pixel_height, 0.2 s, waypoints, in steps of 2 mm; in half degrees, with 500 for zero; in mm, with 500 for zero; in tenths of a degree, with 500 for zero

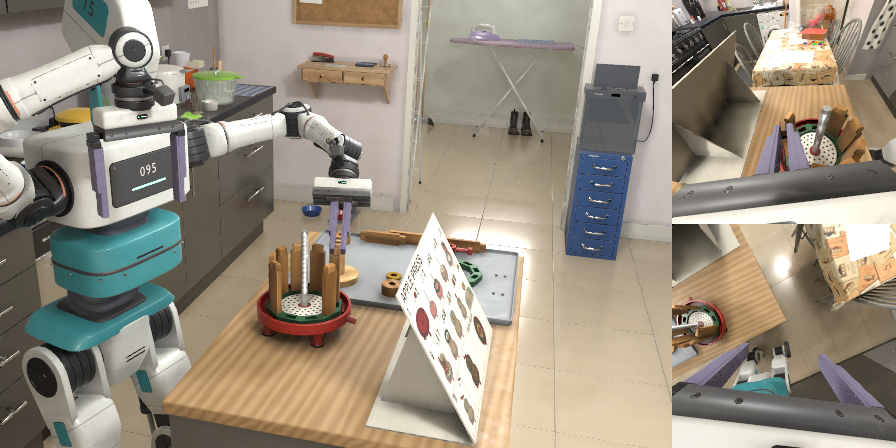R -323 419 1199, 0 100 0, -77 0 -63, 128. L 17 607 1467, -6 62 -78, -100 0 7, 11. Base. Camera 1679, 1 35 94, 100 -2 0

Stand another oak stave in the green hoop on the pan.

R141201630 L337247535500500500489 B500500500
